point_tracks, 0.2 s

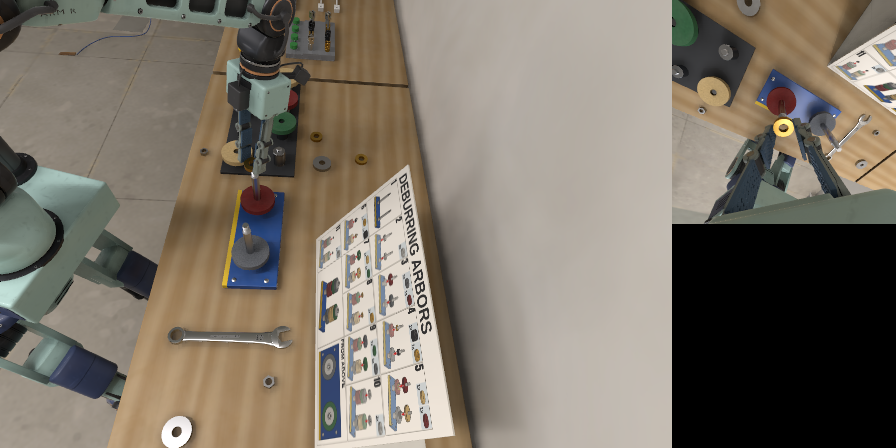R -164 -130 754, -22 65 72, 72 61 -33, 32. Base. Camera 758, 9 -55 -83
0: (255.7, 102.7, 0.667)
1: (242.6, 149.4, 0.762)
2: (260.0, 164.1, 0.745)
base: (0.000, 0.000, 0.000)

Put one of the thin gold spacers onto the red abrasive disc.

0: (256.3, 111.1, 0.682)
1: (245.4, 157.2, 0.776)
2: (259.2, 169.0, 0.762)
